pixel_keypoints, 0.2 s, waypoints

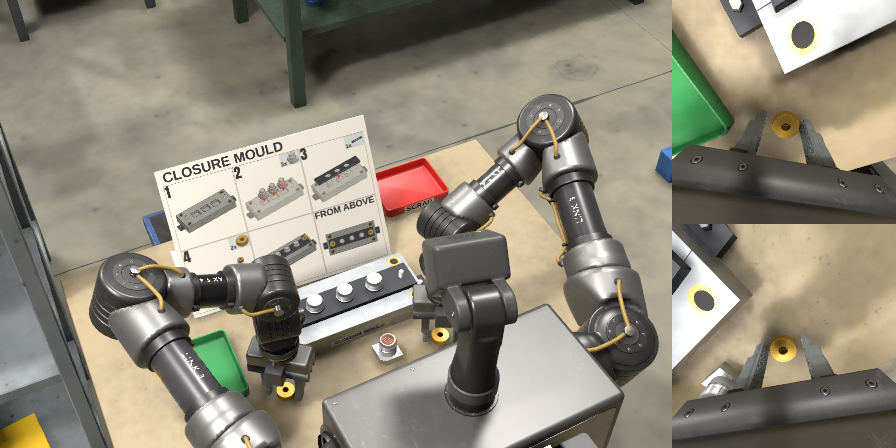R 198 208 1762, 3 69 72, 100 2 -6, 46. L -93 300 1688, 3 69 72, 97 15 -18, 46. Base. Camera 2299, -3 -69 -72

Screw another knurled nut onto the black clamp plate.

R606604501586663501620664501 L443687501466751501431741501 B500500500
